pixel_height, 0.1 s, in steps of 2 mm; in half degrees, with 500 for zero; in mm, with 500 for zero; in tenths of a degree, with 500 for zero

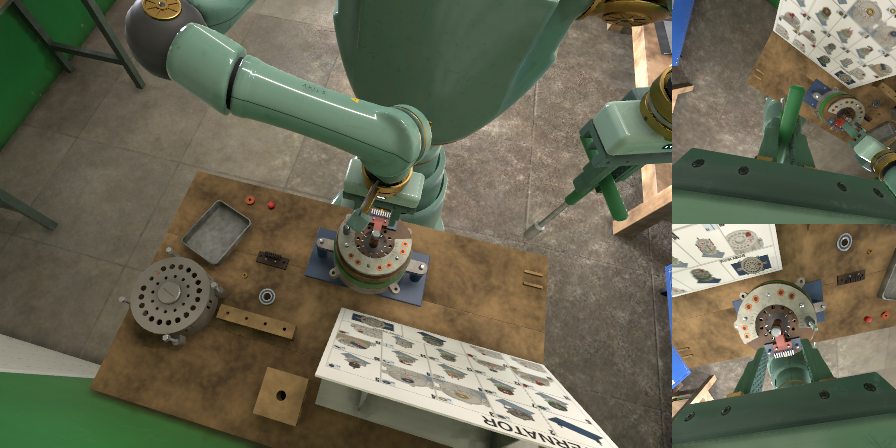R 71 589 283, 0 100 0, -97 0 26, 47. L 318 402 238, 0 100 0, -100 0 -7, 14. Base. Camera 1574, 0 91 41, 100 0 0

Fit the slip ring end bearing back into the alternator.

R355218500500500500500 L593181586500500500486 B500500500
